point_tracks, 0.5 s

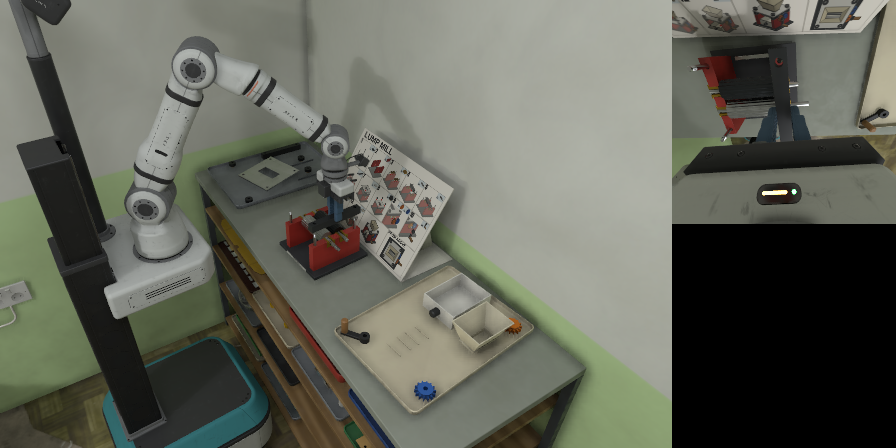R -2 -27 1446, 0 80 60, 57 49 -66, 19. Base. Camera 1018, 0 -80 -60
0: (334.1, 176.0, 1.374)
1: (330.1, 209.8, 1.459)
2: (338.2, 216.6, 1.433)
base: (0.000, 0.000, 0.000)

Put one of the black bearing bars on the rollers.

0: (333.9, 179.8, 1.381)
1: (332.1, 214.9, 1.460)
2: (336.3, 218.4, 1.446)
